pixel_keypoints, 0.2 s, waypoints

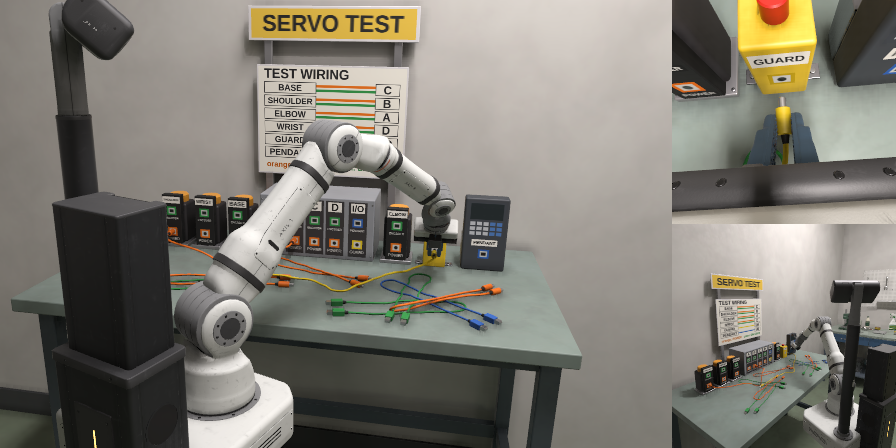R 270 75 1564, 10 60 79, 98 6 -17, 14. Base. Camera 557, 2 -96 -27

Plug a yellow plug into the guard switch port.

R598502502593540502601541503 B500500500
